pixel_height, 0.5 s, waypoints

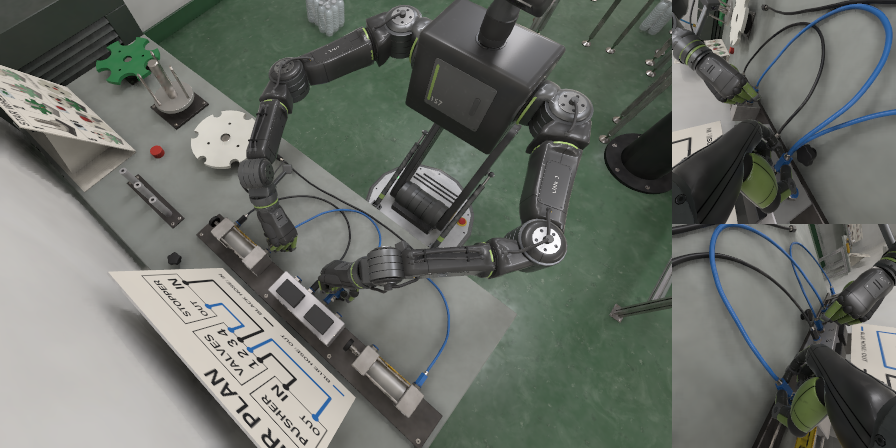R -187 850 304, -37 89 -26, 77 14 -63, 4, tips 18 32 107, 18 57 108, 7 45 62, -10 43 55, -22 42 50. L -23 826 167, -15 87 -46, 74 -21 -64, 3, tips 18 -33 106, 18 -58 108, 7 -45 63, -10 -43 56, -22 -42 51. Base. Camera 885, -3 92 39, 100 3 0

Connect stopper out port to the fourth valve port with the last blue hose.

R273247035500500500496t501513493i502488494m500500500r500500501l501500501 L336294060500500501497t500489495i502511493m500500500r500500500l500500500 B500500500
